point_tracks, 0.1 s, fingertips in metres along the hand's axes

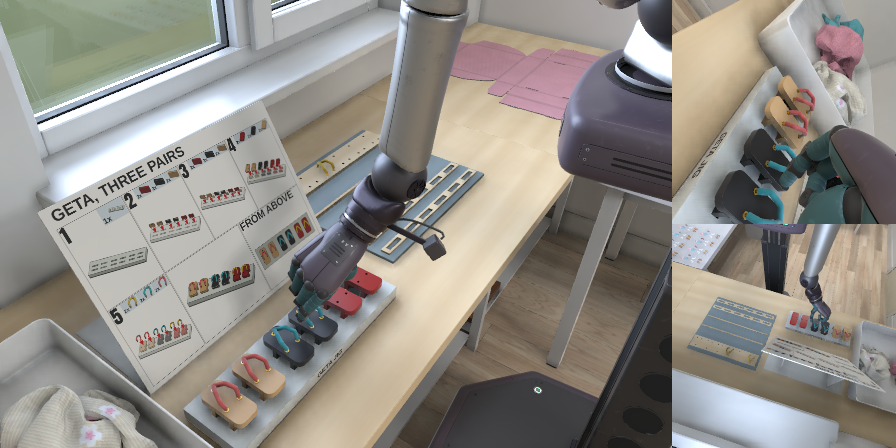R -31 122 853, -29 61 74, -60 48 -64, 27, tips 15 18 124, 15 76 125, 6 44 74, -10 42 64, -22 40 58. Base. Camera 703, 0 -79 -61
0: (338.2, 258.9, 0.765)
1: (324.1, 295.0, 0.868)
2: (304.6, 312.7, 0.838)
3 thumb: (0.015, 0.018, 0.124)
4 index: (0.015, 0.076, 0.125)
5 middle: (0.006, 0.044, 0.074)
6 ring: (-0.010, 0.042, 0.064)
7 little: (-0.022, 0.040, 0.058)
base: (0.000, 0.000, 0.000)

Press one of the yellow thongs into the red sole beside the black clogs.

0: (347.3, 222.5, 0.788)
1: (333.0, 261.7, 0.892)
2: (313.8, 278.2, 0.861)
3 thumb: (0.015, 0.016, 0.124)
4 index: (0.015, 0.077, 0.125)
6 ring: (-0.010, 0.041, 0.065)
7 little: (-0.021, 0.040, 0.059)
